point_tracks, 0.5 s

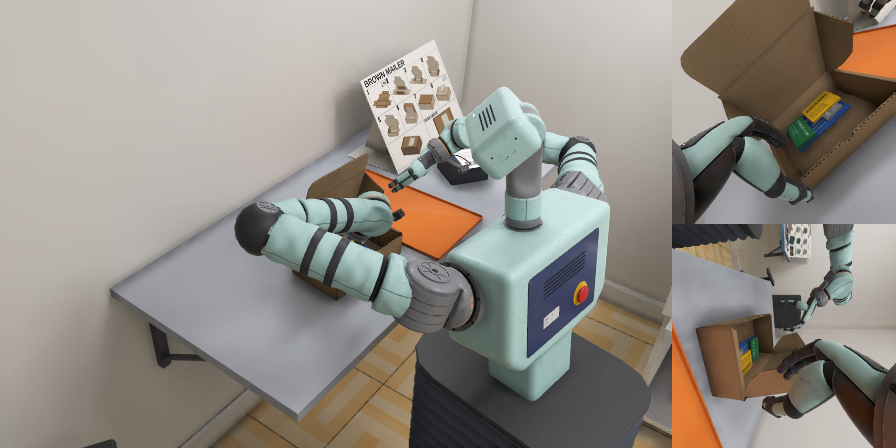R 157 -98 1729, -65 47 60, -50 34 -80, 35, tips 12 15 104, 18 63 105, 4 63 105. L 31 66 1569, 9 76 65, 70 42 -58, 65, tips 12 -1 105, 18 -79 106, 3 -79 105. Base. Camera 1098, 0 -81 -59
0: (432.4, 158.9, 1.656)
1: (402.1, 180.8, 1.751)
2: (392.8, 187.2, 1.707)
3: (0.012, 0.015, 0.104)
4: (0.018, 0.063, 0.105)
5: (0.004, 0.063, 0.105)
10: (344.4, 211.5, 1.491)
11: (362.0, 260.2, 1.544)
12: (335.4, 243.8, 1.594)
13: (0.012, -0.001, 0.105)
14: (0.018, -0.079, 0.106)
15: (0.003, -0.079, 0.105)
base: (0.000, 0.000, 0.000)

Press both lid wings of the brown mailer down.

0: (428.7, 191.0, 1.623)
1: (396.4, 201.2, 1.724)
2: (385.2, 209.3, 1.684)
3: (0.012, 0.016, 0.104)
4: (0.017, 0.064, 0.105)
10: (291.3, 222.5, 1.428)
11: (323.9, 270.4, 1.466)
12: (303.5, 252.8, 1.535)
13: (0.012, 0.001, 0.105)
14: (0.018, -0.081, 0.106)
15: (0.003, -0.081, 0.105)
